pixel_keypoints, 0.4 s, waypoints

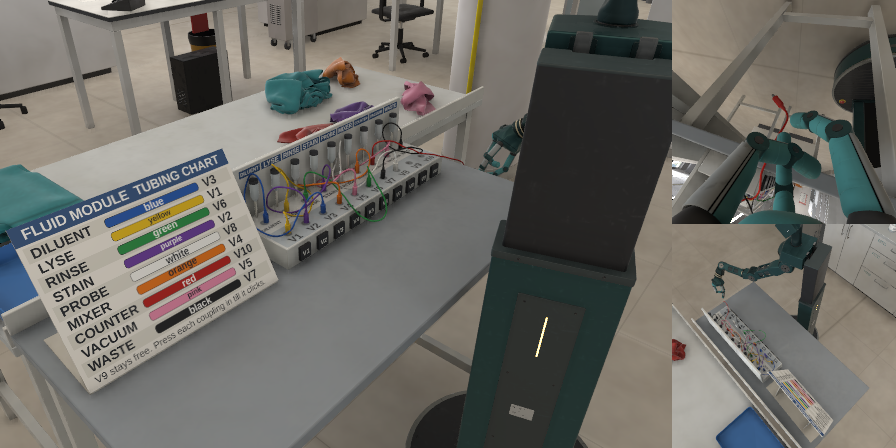R 459 -166 1723, -57 78 27, 34 53 -78, 26, tips 0 29 107, 15 9 152, -15 9 153. Base. Camera 1625, 0 -84 -54

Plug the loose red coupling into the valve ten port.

R671385513640424505645429507t500500500i500500500m500499500 B500500500
